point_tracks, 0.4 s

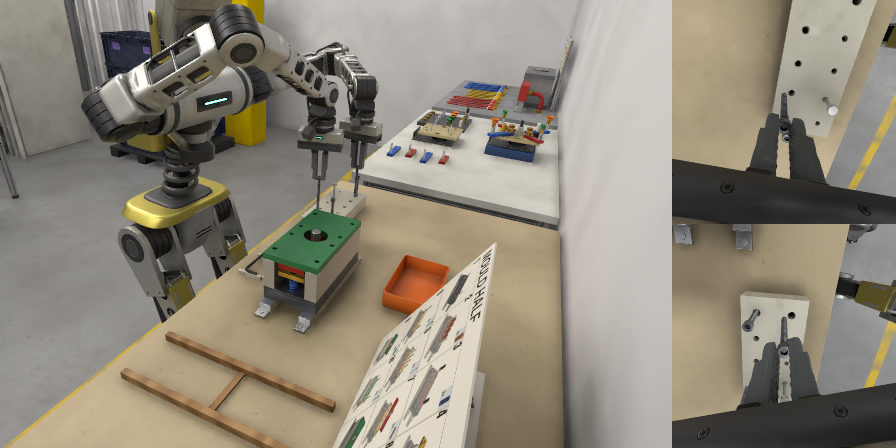R -44 -130 1132, -6 88 47, -99 -11 7, 11. L 62 -171 1223, -6 88 47, -89 -26 37, 12. Base. Camera 1436, 6 -88 -47
0: (320.4, 128.7, 1.075)
1: (324.2, 174.2, 1.131)
2: (312.4, 173.0, 1.133)
10: (360.4, 120.8, 1.167)
11: (351.7, 161.7, 1.229)
12: (361.9, 164.0, 1.217)
base: (0.000, 0.000, 0.000)

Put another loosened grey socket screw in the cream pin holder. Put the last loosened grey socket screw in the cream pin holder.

0: (318.6, 129.7, 1.079)
1: (320.3, 174.8, 1.135)
2: (312.8, 174.0, 1.136)
10: (359.2, 121.9, 1.170)
11: (352.1, 162.9, 1.230)
12: (358.5, 164.4, 1.223)
